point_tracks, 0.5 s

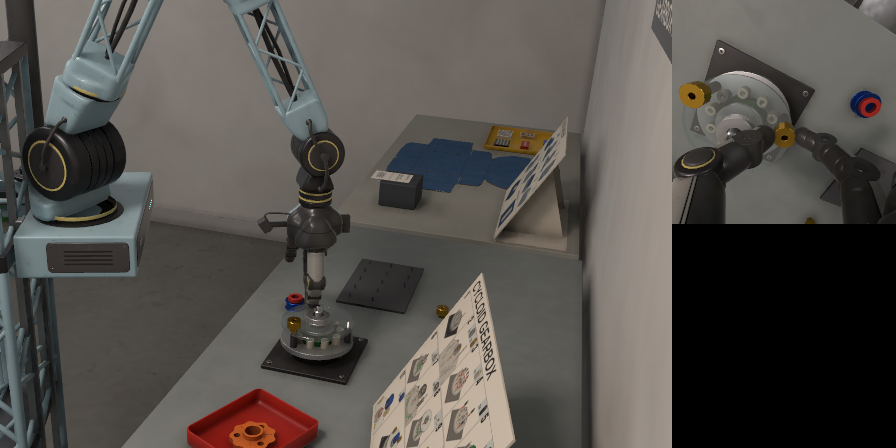R -46 125 1524, -5 93 38, -14 -38 92, 19, tips 0 -21 175, 30 126 155, 0 21 179, -30 126 155. Camera 792, 5 -93 -37
0: (313.0, 230.8, 1.478)
1: (311.7, 294.6, 1.506)
2: (309.4, 285.2, 1.541)
3: (0.000, -0.021, 0.175)
4: (0.030, 0.126, 0.155)
5: (0.000, 0.021, 0.179)
6: (-0.030, 0.126, 0.155)

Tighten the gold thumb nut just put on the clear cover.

0: (313.0, 230.7, 1.480)
1: (305.5, 291.3, 1.518)
2: (315.5, 288.1, 1.532)
3: (0.000, -0.011, 0.171)
4: (0.030, 0.127, 0.155)
5: (0.000, 0.010, 0.176)
